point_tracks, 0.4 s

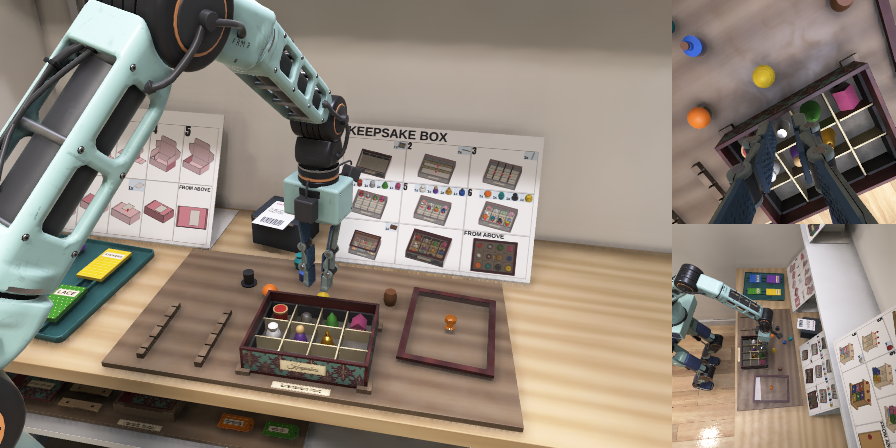R -31 89 903, -2 88 48, 90 22 -37, 20. Base. Camera 626, 2 -88 -48
0: (317.4, 212.6, 0.846)
1: (306.7, 271.7, 0.911)
2: (327.7, 277.9, 0.896)
base: (0.000, 0.000, 0.000)

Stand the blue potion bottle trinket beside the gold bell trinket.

0: (305.7, 188.6, 0.936)
1: (296.9, 243.8, 1.001)
2: (315.8, 249.0, 0.986)
